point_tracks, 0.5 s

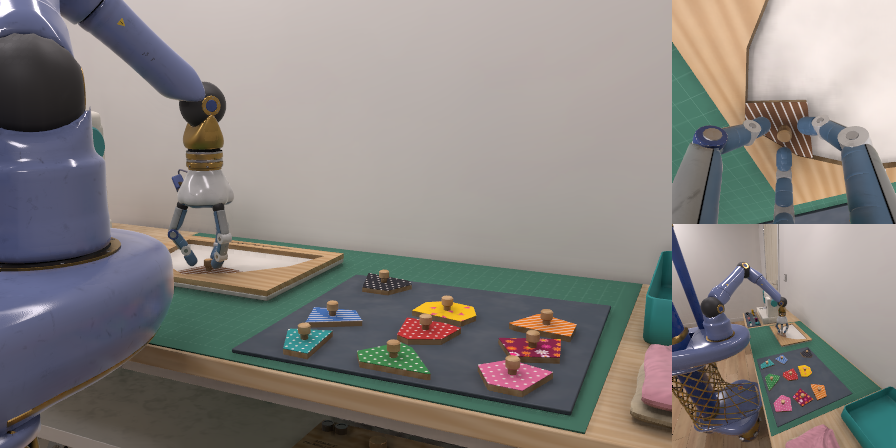R -214 55 1242, 0 98 20, 98 -4 18, 34, tips 0 -25 146, 22 13 146, -22 13 146. Base. Camera 346, -1 -98 -20
0: (204.5, 184.9, 1.217)
1: (190.6, 256.7, 1.237)
2: (223.4, 255.3, 1.246)
3: (0.000, -0.025, 0.146)
4: (0.022, 0.013, 0.146)
5: (-0.022, 0.013, 0.146)
base: (0.000, 0.000, 0.000)

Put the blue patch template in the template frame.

0: (204.2, 166.2, 1.212)
1: (190.1, 238.6, 1.232)
2: (223.1, 237.3, 1.241)
